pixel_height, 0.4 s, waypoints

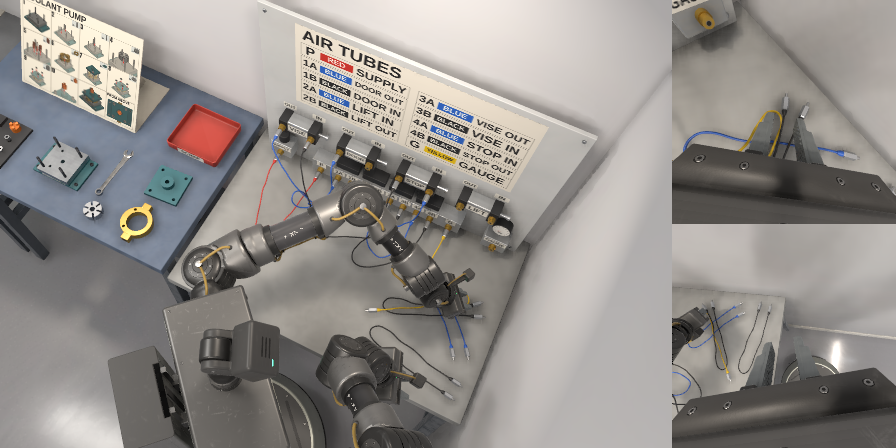R 214 1413 297, 47 88 -6, -12 0 -99, 28. L 425 1635 579, 61 78 13, 21 0 -98, 28. Base. Camera 1692, 4 90 44, 100 -5 0

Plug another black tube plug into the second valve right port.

R403386280 L475300038500494500500 B500500500
